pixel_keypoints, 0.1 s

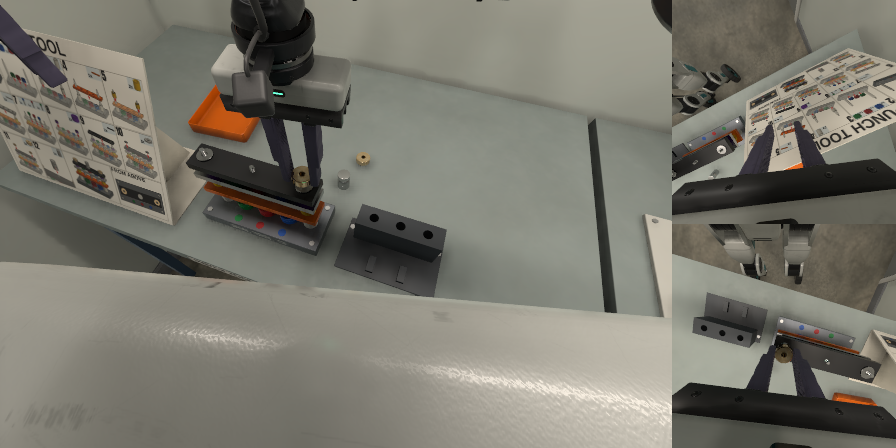R -51 -75 407, 1 47 89, -98 -19 11, 31. L -423 -224 397, 0 47 88, -78 -55 29, 38. Base. Head 5 62. Camera 508, 0 -47 -88

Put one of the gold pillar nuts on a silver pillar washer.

R453327521478429517453422514 L121121500 B500500500
